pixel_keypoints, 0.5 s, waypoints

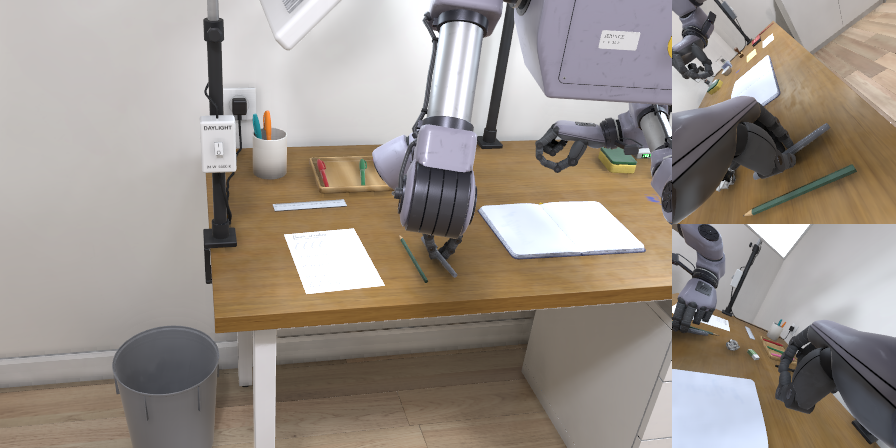R 439 -126 1507, -59 69 41, -78 -63 -5, 0, tips 15 39 108, 21 50 109, 5 44 68, -12 41 60, -27 39 55. L 201 54 1366, -5 86 50, -95 11 -28, 7, tips 15 -34 124, 21 -56 125, 5 -57 125, -12 -42 59, -27 -39 54. Base. Camera 1479, 5 -87 -50

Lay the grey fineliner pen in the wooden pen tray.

Rt500501499i500498499m500500500r500500500l500500500 L603439498591522499600521497t500495499i500502499m500502499r500500500l500500500 B500500500
